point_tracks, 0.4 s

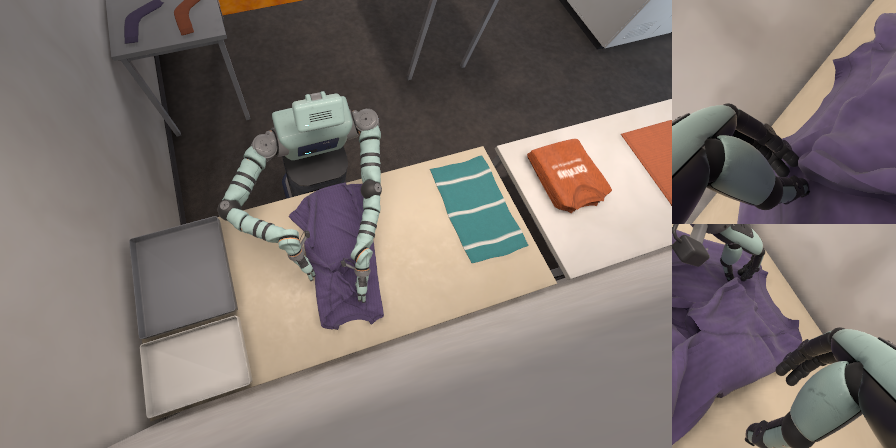R -117 191 1330, -2 35 94, 53 80 -28, 48, tips 13 9 105, 18 70 105, 3 70 105. L 104 313 1385, 1 64 77, -10 -76 64, 11, tips 12 -28 105, 17 -51 105, 3 -51 105. Base. Camera 1430, 3 -34 -94
0: (305.0, 262.3, 1.217)
1: (302.7, 262.1, 1.339)
2: (311.1, 275.9, 1.320)
3: (0.013, 0.009, 0.105)
4: (0.018, 0.070, 0.105)
5: (0.003, 0.070, 0.105)
10: (360.4, 281.5, 1.293)
11: (358.5, 292.2, 1.395)
12: (359.6, 298.7, 1.375)
13: (0.012, -0.028, 0.105)
14: (0.017, -0.051, 0.105)
15: (0.003, -0.051, 0.105)
base: (0.000, 0.000, 0.000)

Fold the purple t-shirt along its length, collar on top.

0: (305.1, 262.3, 1.217)
1: (302.8, 262.1, 1.339)
2: (311.2, 275.9, 1.320)
5: (0.003, 0.069, 0.105)
10: (367.0, 279.4, 1.287)
11: (364.4, 289.8, 1.390)
12: (365.7, 296.9, 1.369)
13: (0.012, -0.026, 0.105)
14: (0.017, -0.052, 0.105)
15: (0.003, -0.052, 0.105)
